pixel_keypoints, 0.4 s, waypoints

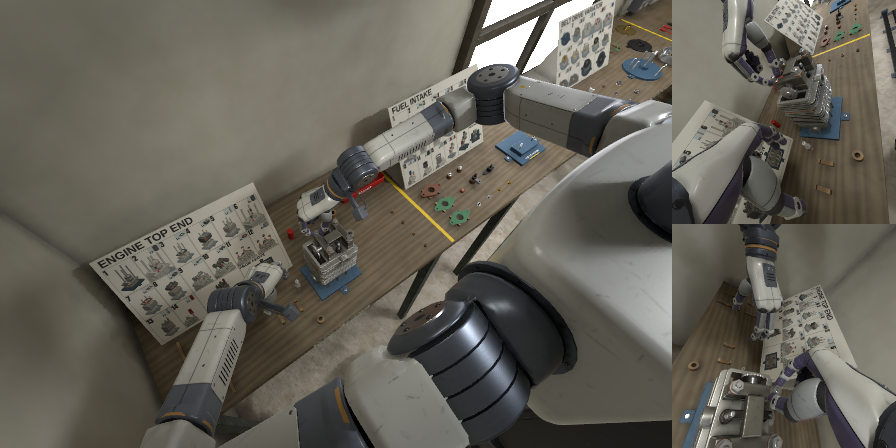R -52 14 853, 0 53 85, -98 18 -11, 3, tips 23 34 125, 22 60 125, 7 44 74, -10 40 66, -21 39 60. L -149 171 817, 0 54 84, -22 82 -53, 81, tips 15 2 124, 24 -95 125, 6 -95 125, -10 -40 66, -22 -39 59. Base. Camera 950, 0 -54 -84

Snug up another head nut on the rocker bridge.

R476466499481506499476508500t505530487i499485494m500500500r500500499l500500500 L431572500432633498446572502t500500500m500500500r500500499l501501500 B500500500
